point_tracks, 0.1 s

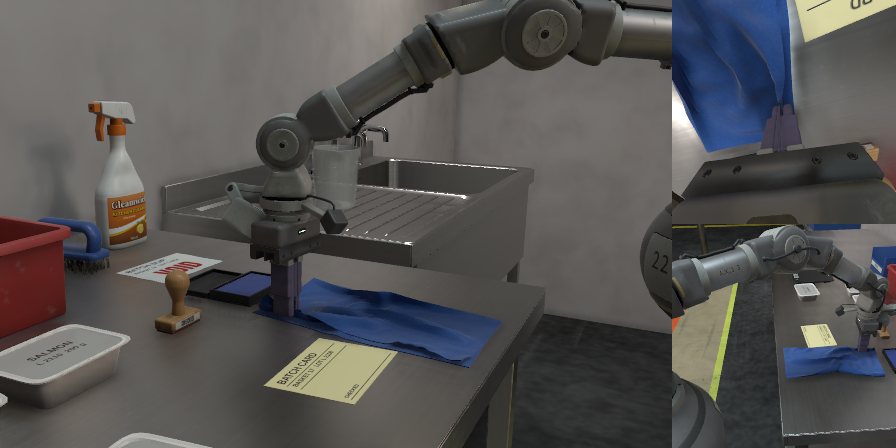R -68 111 956, -1 97 22, -53 18 -83, 3. Camera 340, 1 -97 -22
0: (285.3, 218.5, 0.929)
1: (290.2, 302.0, 0.965)
2: (280.5, 306.6, 0.946)

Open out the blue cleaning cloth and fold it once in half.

0: (285.2, 218.4, 0.929)
1: (295.0, 299.6, 0.975)
2: (275.3, 308.9, 0.937)
